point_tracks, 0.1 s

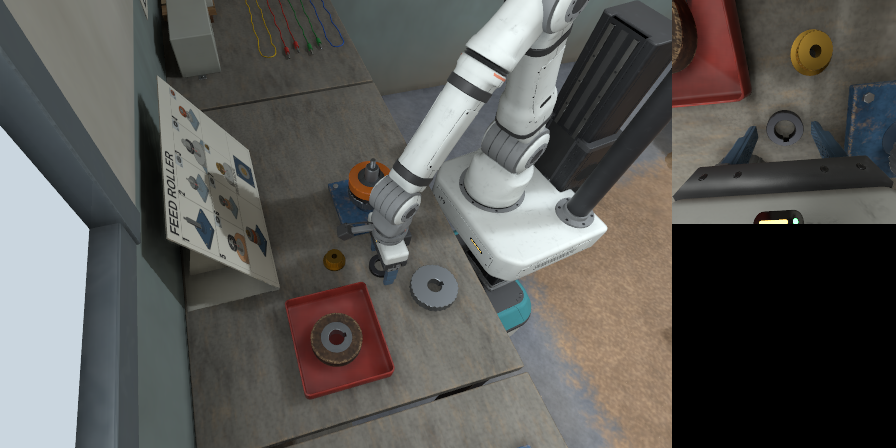R 100 84 895, -1 57 82, -26 -80 54, 76. Base. Camera 806, 1 -57 -82
0: (387.4, 231.3, 0.796)
1: (388.4, 281.1, 0.869)
2: (374.2, 243.4, 0.922)
base: (0.000, 0.000, 0.000)

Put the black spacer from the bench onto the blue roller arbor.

0: (387.5, 233.0, 0.802)
1: (388.5, 282.4, 0.874)
2: (374.3, 244.8, 0.927)
